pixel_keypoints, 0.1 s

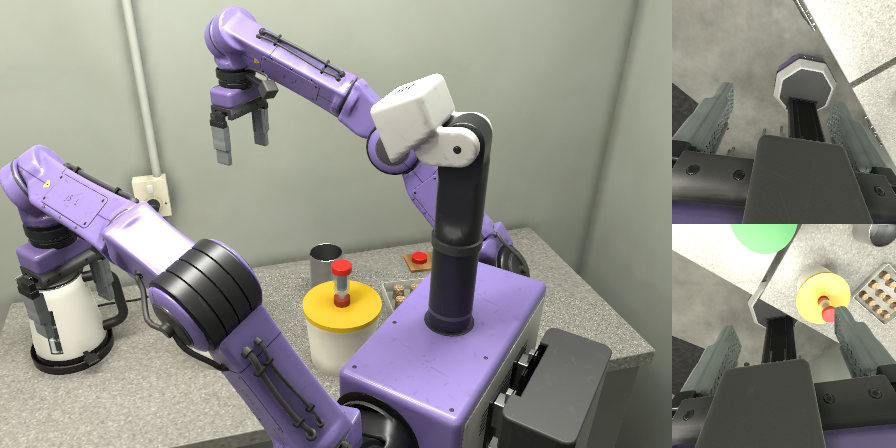R -173 -143 1163, 2 86 50, 55 -43 72, 94. L -382 124 913, 2 86 50, 55 -43 72, 94. Base. Camera 977, -2 -86 -50

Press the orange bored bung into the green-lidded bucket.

R401293501387401501426371501 L221521499 B500500500
